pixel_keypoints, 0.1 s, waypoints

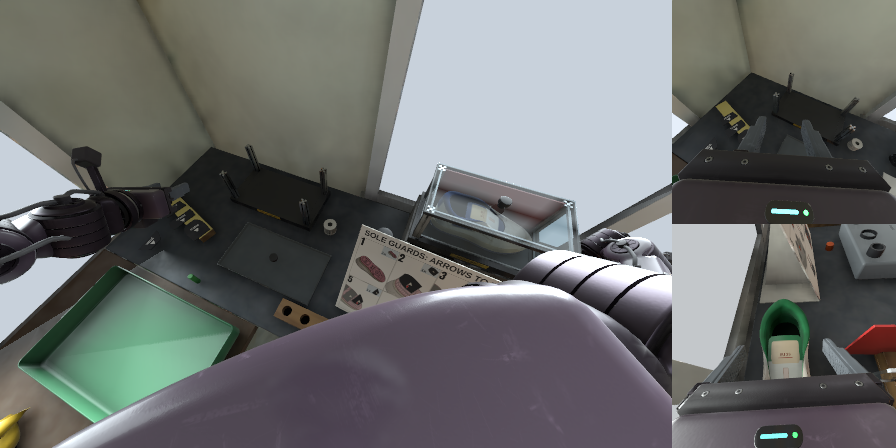R 769 167 643, 71 55 44, -32 81 -50, 110. L -362 -77 518, -1 -40 92, 100 -1 0, 51. Base. Camera 1625, 0 -53 -85

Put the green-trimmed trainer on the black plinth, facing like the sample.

R766567532769564531783630532 L289473499350446500318446500 B500500500
